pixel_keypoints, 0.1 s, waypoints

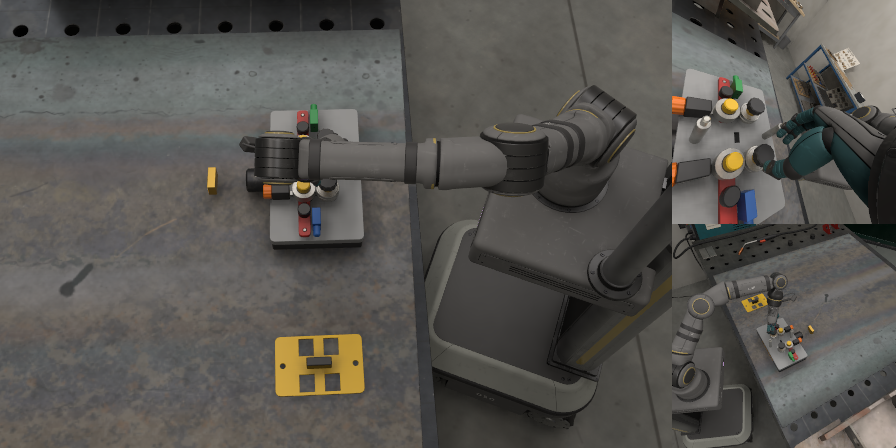R -13 -85 1238, -1 42 91, 70 -65 31, 36, tips 13 15 105, 20 64 105, 5 64 105. Base. Camera 1215, 1 -42 -91

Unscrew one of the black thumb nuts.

R491372519478448517504412518t500500500i501499499m501500500 B501500500
